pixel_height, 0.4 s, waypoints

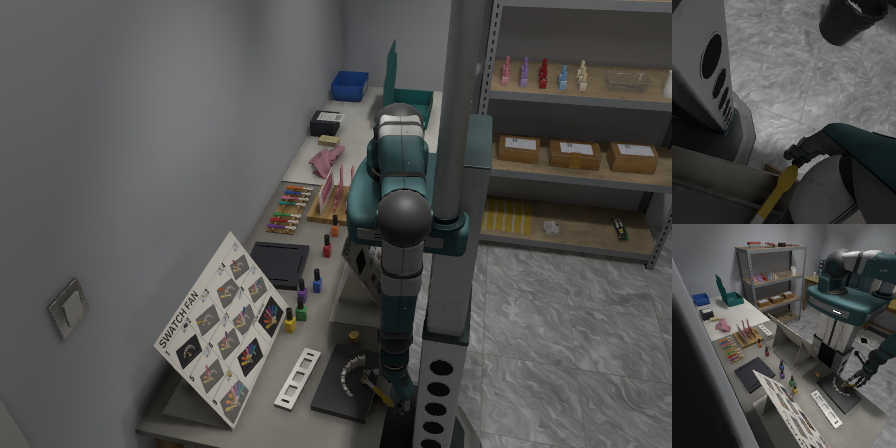R 87 1155 852, -47 79 38, 63 61 -49, 96, tips 15 -7 125, 21 105 124, 4 106 126. Base. Camera 1193, -2 60 80, 100 3 0

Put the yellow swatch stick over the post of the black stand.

R381383054499500500500t501489497i499500500m500500500 B501500499
